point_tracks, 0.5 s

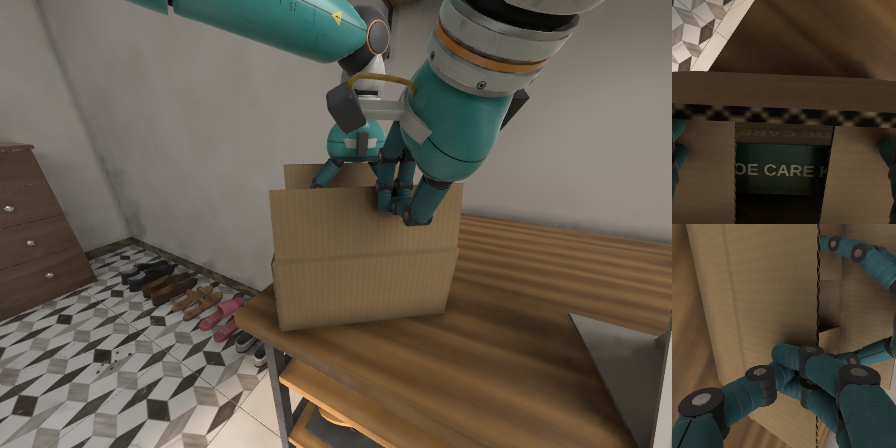R 67 -25 263, -8 45 89, -10 -89 44, 0, tips 0 -1 142, 12 0 144, -12 0 144. L 30 -24 405, -1 88 47, 99 -5 12, 126, tips 0 79 143, 12 -78 144, -12 -79 144. Base. Head 8 24. Camera 267, 0 -91 -40
0: (449.5, 106.5, 0.156)
1: (396.2, 208.6, 0.258)
2: (392.4, 193.6, 0.267)
3: (0.000, -0.001, 0.142)
4: (0.012, 0.000, 0.144)
5: (-0.012, 0.000, 0.144)
10: (355.8, 136.9, 0.348)
11: (392.1, 207.7, 0.413)
12: (310.1, 211.2, 0.396)
13: (0.000, 0.079, 0.143)
14: (0.012, -0.078, 0.144)
15: (-0.012, -0.079, 0.144)
base: (0.000, 0.000, 0.000)
head: (0.139, 0.418)

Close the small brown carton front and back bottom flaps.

0: (422.4, 108.9, 0.189)
1: (385.9, 202.7, 0.288)
2: (382.5, 189.9, 0.298)
3: (0.000, 0.018, 0.129)
4: (0.012, -0.016, 0.135)
5: (-0.012, -0.015, 0.135)
10: (354.2, 141.1, 0.350)
11: (391.1, 210.7, 0.415)
12: (309.4, 214.9, 0.397)
13: (0.000, 0.077, 0.144)
15: (-0.012, -0.076, 0.146)
